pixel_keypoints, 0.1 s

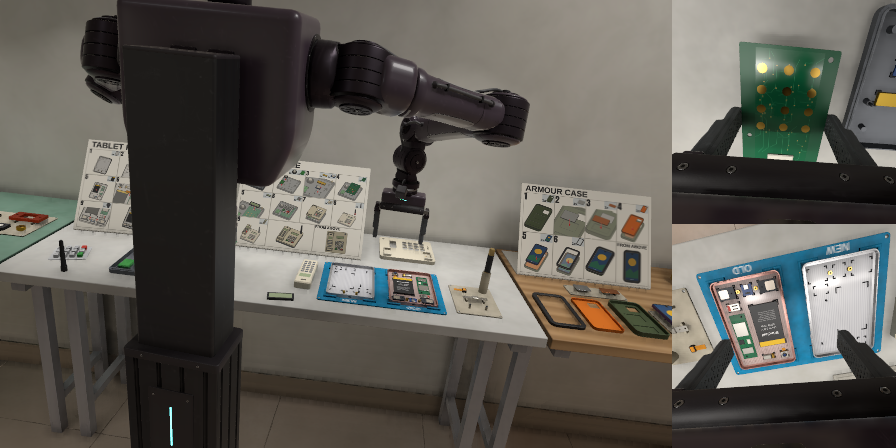R 165 31 1260, -9 93 34, -98 -15 14, 110. L -344 61 1352, -10 93 35, -99 -12 4, 87. Base. Camera 1400, 9 -93 -34

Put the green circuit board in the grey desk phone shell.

R567452500 L365470494348527494382533495 B500500500
